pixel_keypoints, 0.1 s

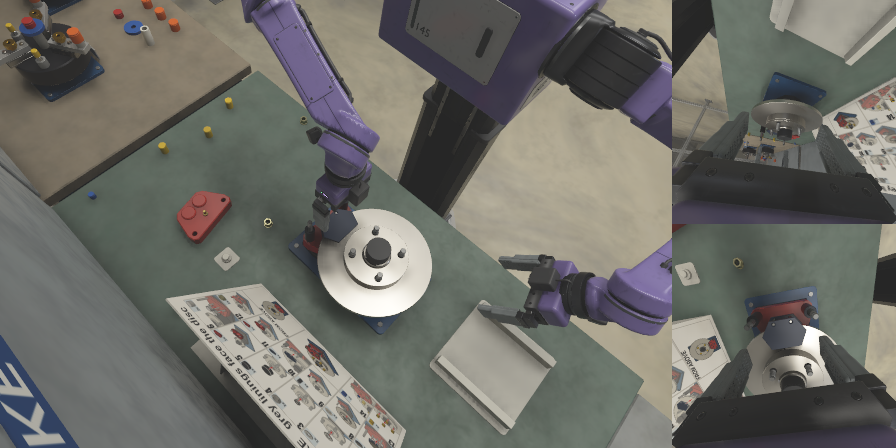R 9 -34 803, -5 44 90, 68 -64 35, 94. L 287 111 728, -59 3 81, -51 76 -40, 94. Base. Camera 888, 5 -44 -90

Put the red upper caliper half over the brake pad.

R505421501480499502521445500 L730602500 B500500500
